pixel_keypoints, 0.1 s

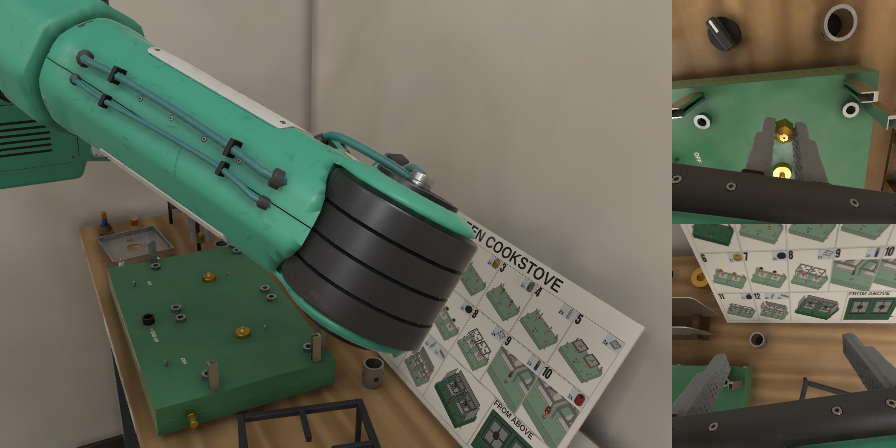R 67 69 897, 42 63 65, 59 35 -72, 110. L -288 23 1346, -3 90 43, 98 -6 18, 18. Base. Camera 717, 3 -91 -42

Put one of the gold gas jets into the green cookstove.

R512491500 L364448474372527473362529475 B500500500
